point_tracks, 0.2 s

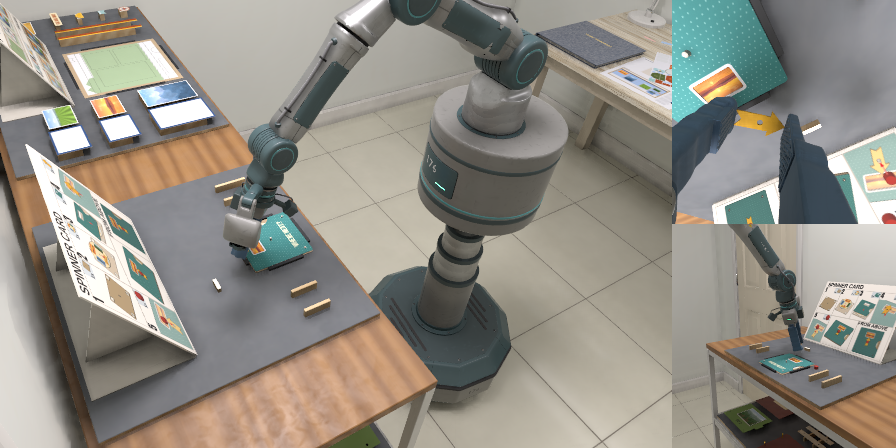R -202 56 1180, -33 80 50, -17 47 -87, 49. Base. Camera 933, 7 -73 -68
0: (254.2, 203.2, 1.120)
1: (244.4, 241.4, 1.210)
2: (234.0, 258.0, 1.150)
base: (0.000, 0.000, 0.000)

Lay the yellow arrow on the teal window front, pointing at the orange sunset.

0: (258.7, 198.9, 1.138)
1: (252.9, 237.6, 1.228)
2: (237.1, 250.7, 1.174)
